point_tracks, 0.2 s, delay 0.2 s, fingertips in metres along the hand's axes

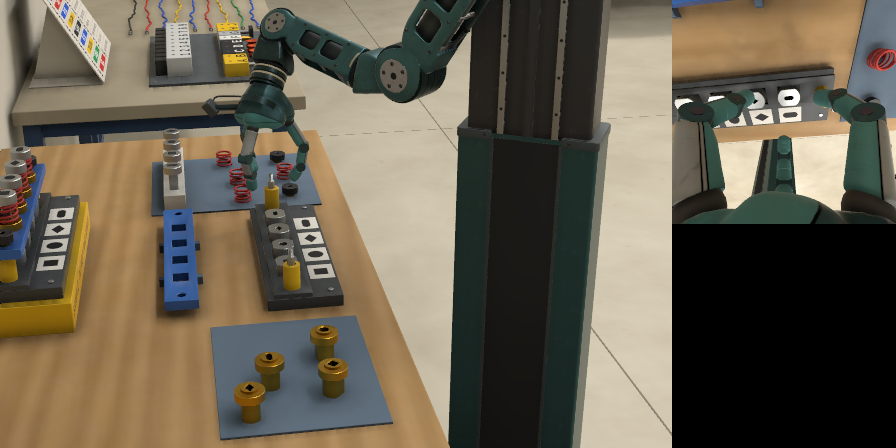R -120 -88 1870, 0 91 40, 45 -36 82, 77, tips 0 -48 153, 41 24 152, -40 23 153. Base. Camera 1627, -1 -92 -40
0: (263.5, 105.4, 1.821)
1: (251.1, 181.3, 1.830)
2: (279.4, 163.2, 1.909)
3 thumb: (0.000, -0.048, 0.153)
4 index: (0.041, 0.024, 0.152)
5 middle: (-0.040, 0.023, 0.153)
base: (0.000, 0.000, 0.000)

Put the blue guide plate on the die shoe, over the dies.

0: (230.6, 107.6, 1.779)
1: (205.7, 184.4, 1.792)
2: (261.7, 167.4, 1.862)
3 thumb: (0.000, -0.057, 0.153)
4 index: (0.049, 0.028, 0.152)
5 middle: (-0.049, 0.028, 0.153)
